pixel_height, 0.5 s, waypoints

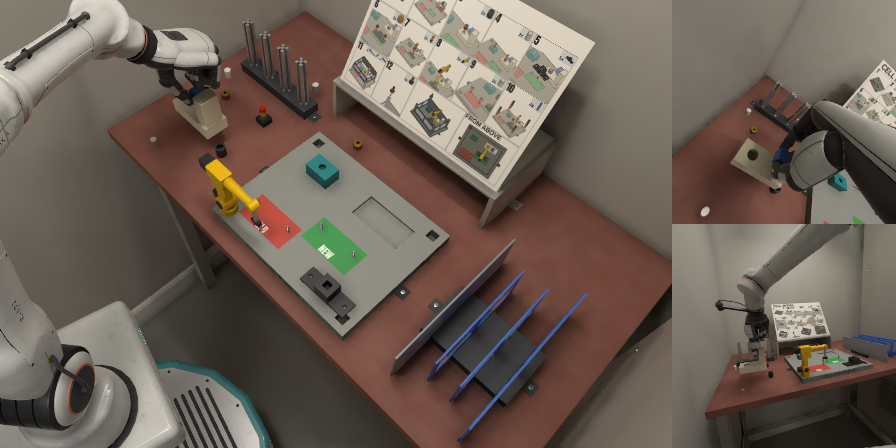R -287 819 837, 2 100 3, 72 -3 70, 9, tips 22 46 176, 22 89 177, 9 63 90, -14 60 80, -31 59 73. Base. Camera 956, 0 85 53, 100 0 0

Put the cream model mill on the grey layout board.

R248111163500501500491t502526490i504474491m501501499r500500500l501500500 B500500500
